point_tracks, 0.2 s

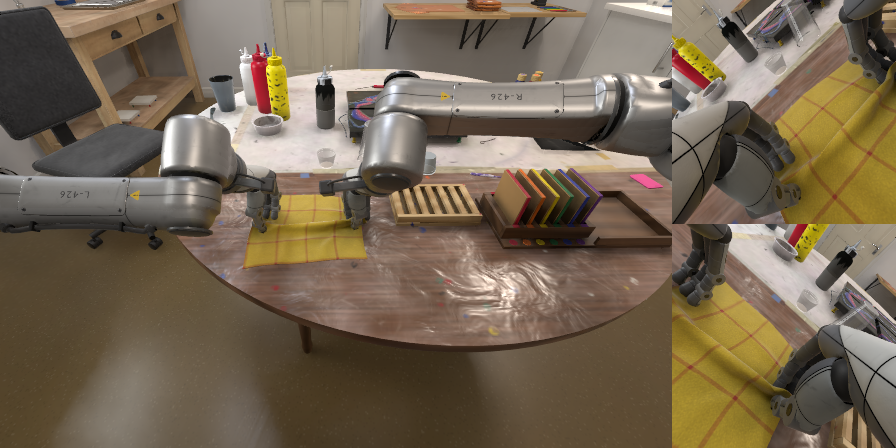R 37 -5 597, 0 74 67, -18 -66 73, 3, tips 18 44 131, 24 62 133, 7 64 133, -11 63 132. L -137 -9 598, 0 74 67, -20 66 -72, 23, tips 15 -31 134, 25 -70 135, 7 -71 135, -11 -71 131. Base. Head 5 42. Camera 411, 0 -74 -67
0: (357.1, 167.6, 0.516)
1: (355.3, 224.2, 0.589)
2: (352.8, 216.6, 0.606)
3: (0.018, 0.044, 0.131)
4: (0.024, 0.062, 0.133)
5: (0.007, 0.064, 0.133)
6: (-0.011, 0.063, 0.132)
10: (254.3, 165.4, 0.517)
11: (261.1, 225.9, 0.583)
12: (269.2, 211.5, 0.614)
13: (0.015, -0.031, 0.134)
14: (0.025, -0.070, 0.135)
15: (0.007, -0.071, 0.135)
16: (-0.011, -0.071, 0.131)
base: (0.000, 0.000, 0.000)
head: (0.087, 0.732)

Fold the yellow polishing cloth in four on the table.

0: (357.2, 168.9, 0.519)
1: (355.9, 226.5, 0.589)
2: (352.6, 216.5, 0.610)
3: (0.016, 0.039, 0.133)
4: (0.025, 0.065, 0.134)
5: (0.007, 0.066, 0.135)
10: (254.4, 166.9, 0.520)
11: (261.1, 227.1, 0.584)
12: (269.2, 212.7, 0.616)
13: (0.015, -0.033, 0.134)
15: (0.007, -0.071, 0.136)
16: (-0.011, -0.068, 0.131)
head: (0.088, 0.732)
